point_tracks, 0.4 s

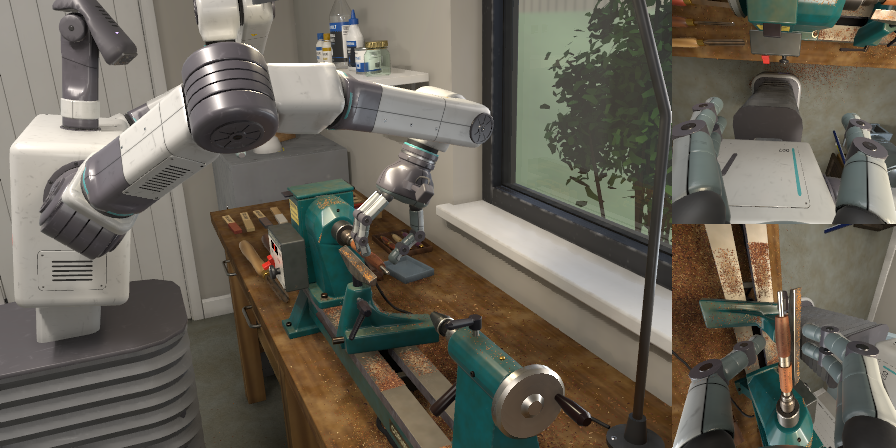R 71 42 1022, -36 92 16, -88 -28 -39, 40, tips 0 -29 145, 12 28 146, -12 28 146. L -191 -152 1168, 7 94 33, 32 29 -90, 126, tips 0 75 145, 12 -74 147, -12 -74 147. Camera 660, -8 -94 -33
0: (407.2, 180.3, 1.003)
1: (394.5, 253.6, 1.034)
2: (363.0, 243.9, 1.011)
3: (0.000, -0.029, 0.145)
4: (0.012, 0.028, 0.146)
5: (-0.012, 0.028, 0.146)
10: (223.7, 75.2, 1.129)
11: (239.1, 148.3, 1.102)
12: (225.8, 134.7, 1.234)
13: (0.000, 0.075, 0.145)
14: (0.012, -0.074, 0.147)
15: (-0.012, -0.074, 0.147)

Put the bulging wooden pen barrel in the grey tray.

0: (407.1, 182.3, 1.003)
1: (394.0, 255.4, 1.035)
2: (363.3, 246.0, 1.012)
5: (-0.012, 0.027, 0.146)
10: (223.7, 75.2, 1.129)
11: (239.1, 148.2, 1.103)
12: (225.8, 134.7, 1.235)
